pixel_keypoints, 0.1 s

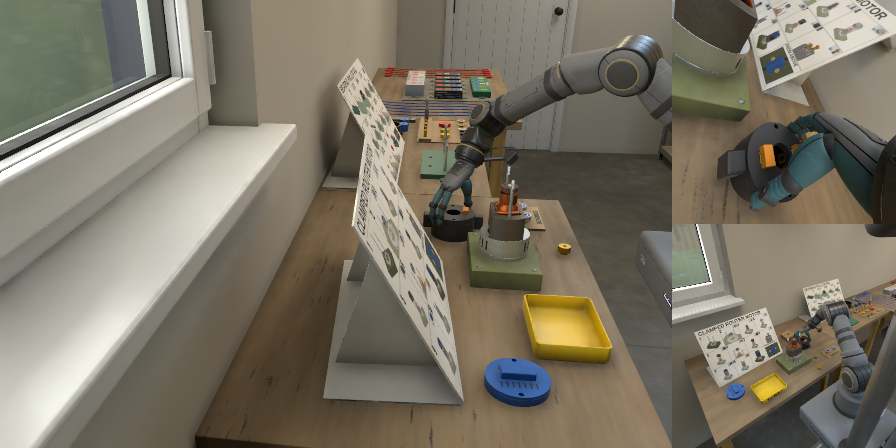R 251 -20 1350, 1 92 40, -79 25 -55, 81, tips 12 -11 103, 18 86 104, 4 86 105. Base. Camera 575, -1 -91 -40

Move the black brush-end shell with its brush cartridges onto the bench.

R619405500630477499600493501t499500500i500500501m500500501 B500500500
